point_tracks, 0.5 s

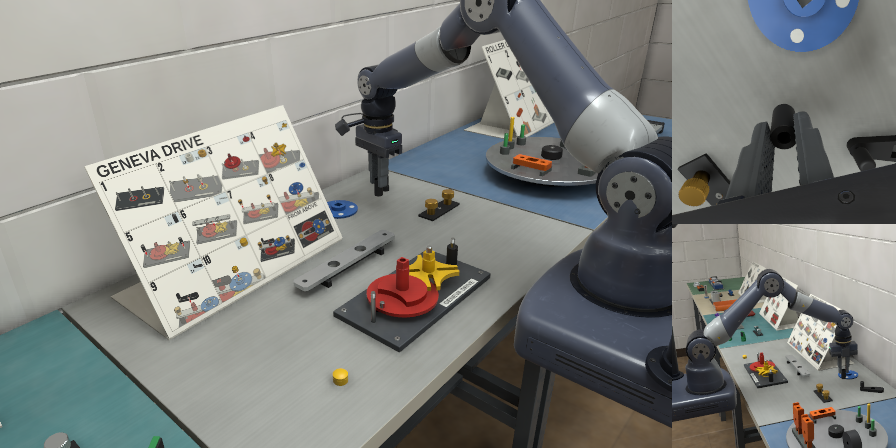R 98 -102 1254, 4 89 46, -57 -36 74, 19. Base. Camera 1406, -4 -89 -46
0: (377.2, 128.3, 1.198)
1: (382.8, 181.2, 1.240)
2: (372.3, 176.2, 1.268)
base: (0.000, 0.000, 0.000)

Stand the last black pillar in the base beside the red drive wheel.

0: (375.8, 134.5, 1.060)
1: (379.5, 192.4, 1.108)
2: (373.0, 189.5, 1.122)
